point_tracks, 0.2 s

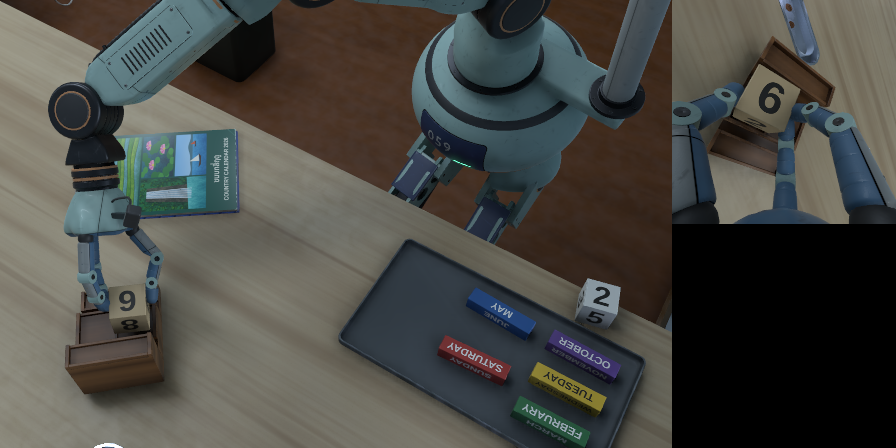R -303 100 985, 9 99 14, -97 11 -22, 34, tips 0 -51 147, 9 9 147, -9 8 147. Base. Camera 967, 0 -58 -82
0: (99.1, 209.2, 0.968)
1: (131.3, 294.3, 0.990)
2: (89.7, 299.8, 0.979)
3: (0.000, -0.051, 0.147)
4: (0.009, 0.009, 0.147)
5: (-0.009, 0.008, 0.147)
base: (0.000, 0.000, 0.000)

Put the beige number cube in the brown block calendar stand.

0: (101.6, 212.7, 0.975)
1: (126.9, 298.1, 0.996)
2: (96.9, 301.8, 0.987)
3: (0.000, -0.038, 0.146)
4: (0.005, 0.003, 0.144)
5: (-0.006, 0.003, 0.145)
